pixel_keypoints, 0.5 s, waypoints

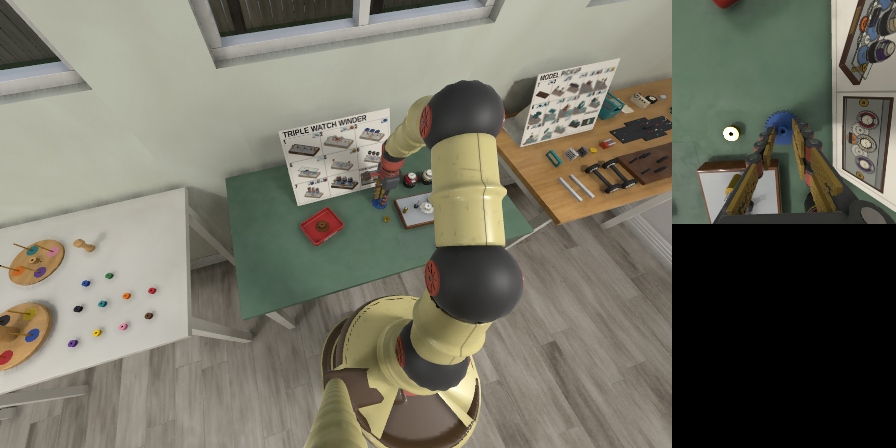R 184 -103 1025, 0 47 88, -24 -86 45, 28. Base. Camera 886, 0 -47 -88

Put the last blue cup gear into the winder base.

R549435499544466504542457496 B500500500
